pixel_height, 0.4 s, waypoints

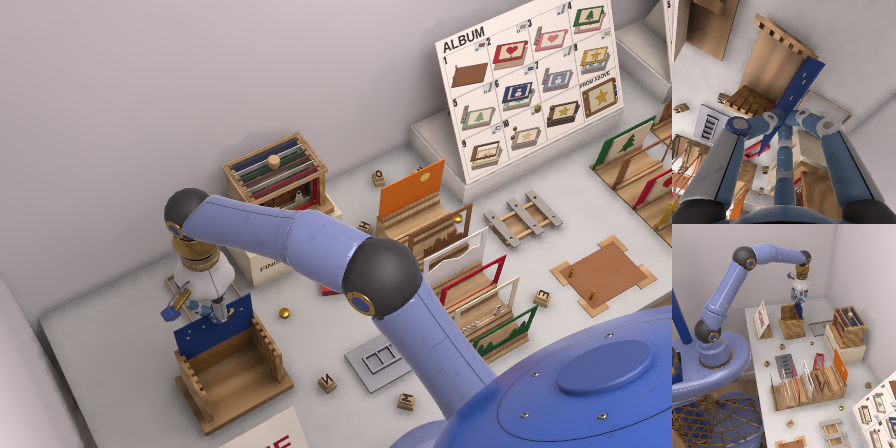R -207 1223 730, 1 100 -4, -53 4 85, 0, tips 0 -8 147, 6 5 145, -5 5 146. Base. Camera 1424, 0 80 60, 100 0 0

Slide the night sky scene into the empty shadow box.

R213314191501500499500t500514492i486491491m514490490 B500500500
